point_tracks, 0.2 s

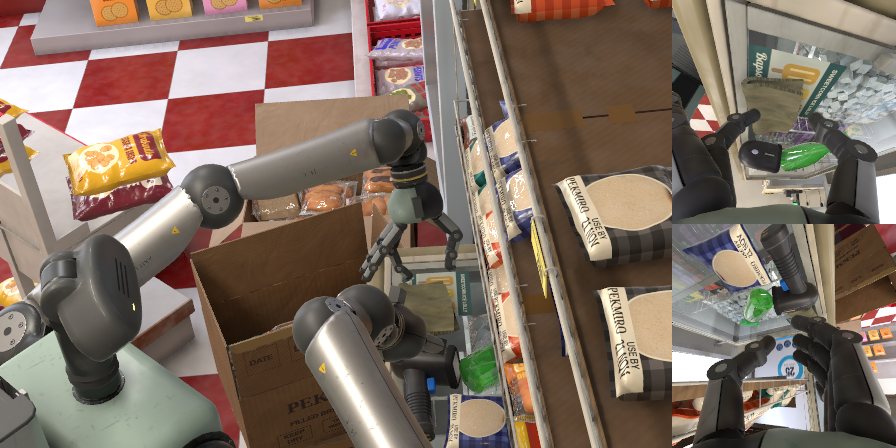R 107 167 1563, 32 24 92, -92 -15 36, 19, tips 0 -19 145, 23 17 147, 0 18 147, -23 17 147. L 154 71 1886, 21 94 26, 98 -22 0, 55, tips 0 37 145, 23 -104 128, 0 -35 147, -23 -104 128. Camera 2109, -11 -78 -61
0: (387.7, 329.7, 1.453)
1: (424.5, 345.5, 1.556)
2: (398.3, 340.3, 1.570)
3: (0.000, -0.019, 0.145)
4: (0.023, 0.017, 0.147)
5: (0.000, 0.018, 0.147)
6: (-0.023, 0.017, 0.147)
10: (413.0, 197.5, 1.854)
11: (448.3, 260.3, 1.886)
12: (405.0, 269.8, 1.886)
13: (0.000, 0.037, 0.145)
14: (0.023, -0.104, 0.128)
15: (0.000, -0.035, 0.147)
16: (-0.023, -0.104, 0.128)

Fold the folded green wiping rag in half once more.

0: (387.2, 329.7, 1.452)
1: (424.2, 345.6, 1.555)
2: (397.8, 340.4, 1.569)
3: (0.000, -0.020, 0.145)
10: (414.9, 200.0, 1.844)
11: (449.6, 263.6, 1.874)
12: (405.6, 270.5, 1.885)
14: (0.023, -0.103, 0.128)
15: (0.000, -0.034, 0.147)
